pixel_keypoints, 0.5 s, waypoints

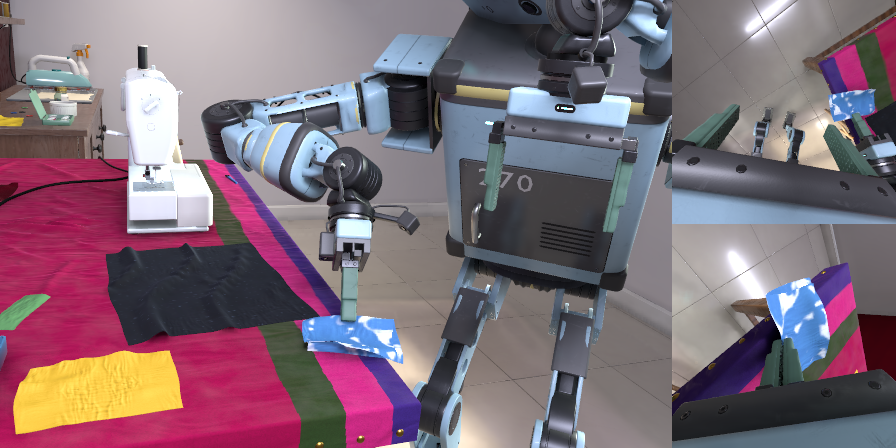R 17 125 812, -4 95 -31, 6 -31 -95, 2. L 225 -16 618, -7 95 29, -89 -19 40, 110. Camera 375, 7 -95 -29

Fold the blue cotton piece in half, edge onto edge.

R517481451513611472514610465 L731304500
